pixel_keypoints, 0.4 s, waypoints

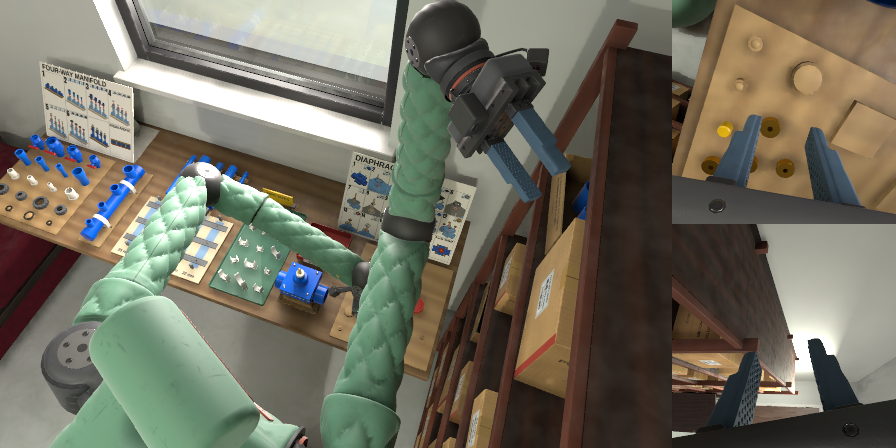R 213 -49 501, 41 83 -38, 20 -49 -85, 40. L 76 262 1496, -1 55 84, 16 -82 54, 38. Base. Camera 1482, 1 -55 -84

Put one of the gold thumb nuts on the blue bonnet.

R644305500 L534616521533626520531652520 B500500500
